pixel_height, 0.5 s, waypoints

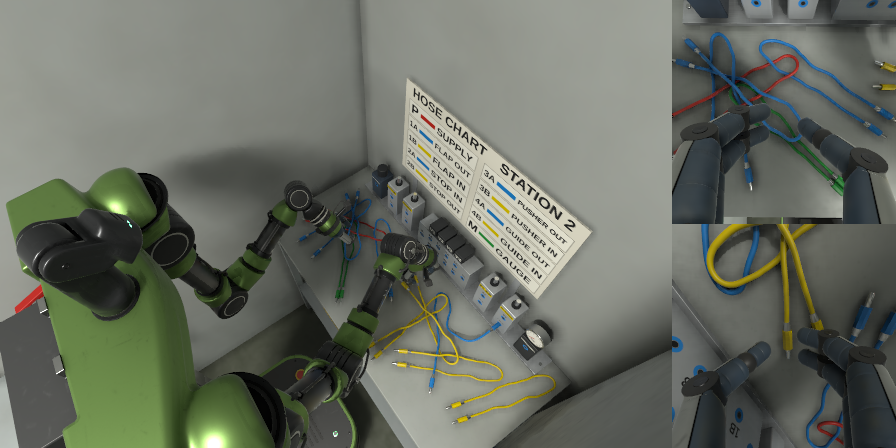R 136 1220 550, 0 100 0, -97 0 -24, 24, tips 0 -21 146, 12 20 147, -12 20 147. L -76 1135 671, 39 88 26, 48 4 -88, 25, tips 0 21 145, 12 -21 147, -12 -21 147. Base. Camera 1277, -8 85 52, 100 10 0

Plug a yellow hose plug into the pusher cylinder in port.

R418275057500500500499t500500500i500500499m500500500 L347231142500500500499t500500500i500499500m500499500 B500501500
